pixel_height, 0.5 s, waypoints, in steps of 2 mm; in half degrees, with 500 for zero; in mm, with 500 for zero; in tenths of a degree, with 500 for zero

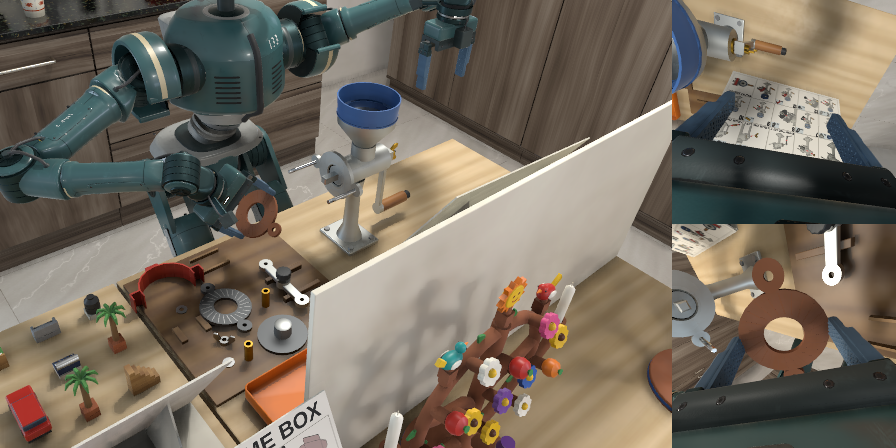R -115 759 986, 54 71 46, -54 71 -46, 98. L 259 533 1193, 0 100 0, 77 0 64, 110. Base. Camera 1682, 4 62 78, 100 -7 0

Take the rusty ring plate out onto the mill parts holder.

R219228437446501563493 L441075575 B500500500
